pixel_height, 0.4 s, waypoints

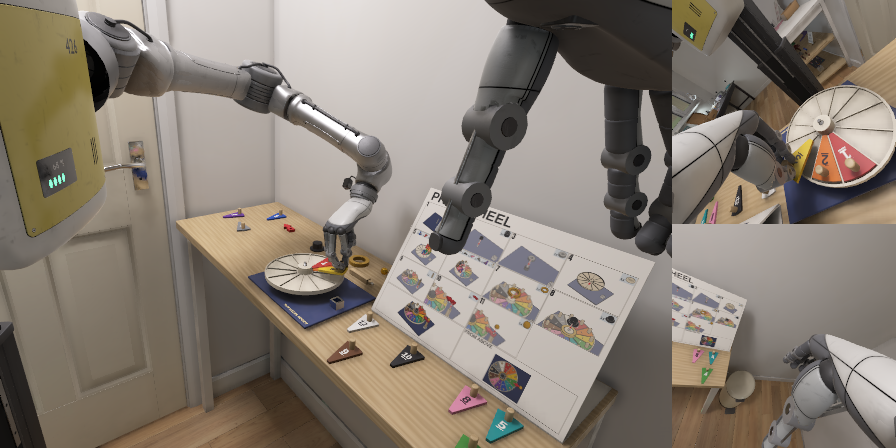R 123 80 214, 0 100 0, 99 0 16, 104, tips 9 -10 133, 25 112 135, 7 113 135, -11 113 131. L 36 433 838, 10 99 -13, 70 2 71, 3, tips 17 -41 134, 26 -59 136, 7 -61 135, -11 -46 61. Base. Camera 519, 2 38 93, 100 -5 0

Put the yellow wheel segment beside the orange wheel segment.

R546223438 L340266071503502500497t499494498i499505498m500503498r500500500 B500500500
